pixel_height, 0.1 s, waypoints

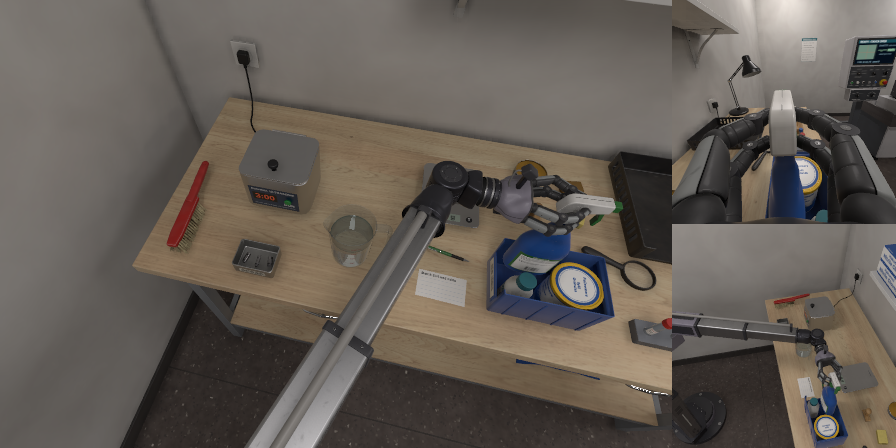R 461 570 384, 98 2 -22, -22 0 -98, 17, tips 19 -17 145, 18 15 146, -18 20 146, -18 -21 146. Camera 897, 1 85 52, 100 -1 0

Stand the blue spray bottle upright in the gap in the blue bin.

R564218293500499498485t500529485i500453465m500451467r500551463
